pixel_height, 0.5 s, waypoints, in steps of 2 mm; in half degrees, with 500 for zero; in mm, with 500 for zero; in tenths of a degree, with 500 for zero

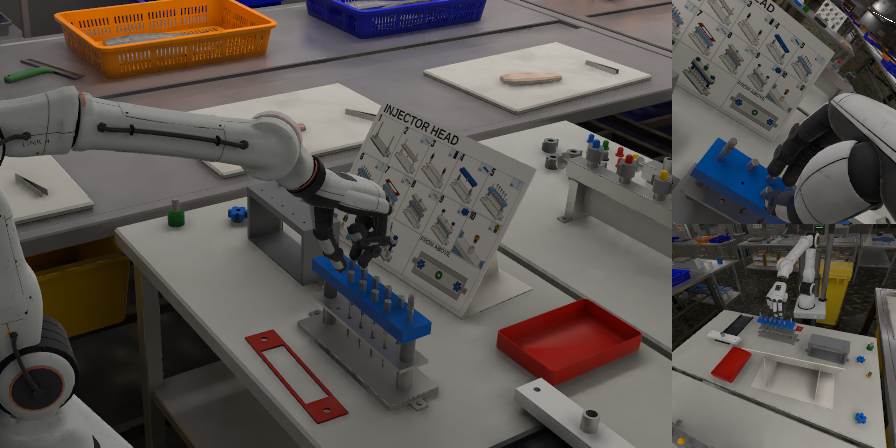R 52 776 1377, 11 99 7, 83 -13 54, 14, tips 21 49 177, 33 84 178, 9 84 178, -14 57 94, -30 55 84. Base. Camera 1811, 2 46 89, 100 -4 0

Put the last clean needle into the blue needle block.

R349246527500500500499t500500500i500500500m500500500r500500500l501500500 B500500500
